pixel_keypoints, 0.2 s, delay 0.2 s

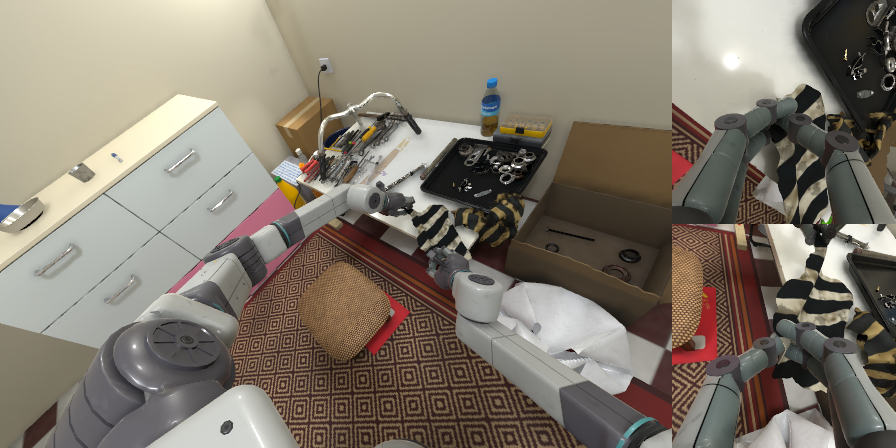R 283 95 747, 0 -20 98, 61 -78 -16, 0, tips 0 -4 145, 12 1 147, -12 6 145. L 248 -57 892, 71 5 70, 64 -47 -61, 0, tips 0 1 144, 12 3 144, -12 -4 148. Camera 1123, -36 -60 -71

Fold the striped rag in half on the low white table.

R609581525590560521594552521t500519489i500483490m500488494 L544481531569479518565484519t500482489i500512493m500520489
